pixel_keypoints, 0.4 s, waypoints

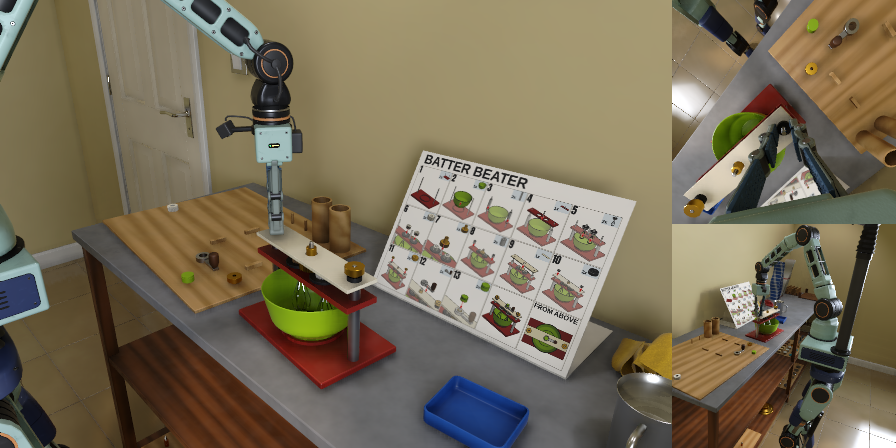R -111 -7 977, -1 92 39, -17 -39 91, 22. Base. Camera 559, 0 -92 -39

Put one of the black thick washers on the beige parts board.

R434365485436466496437460476 B500500500
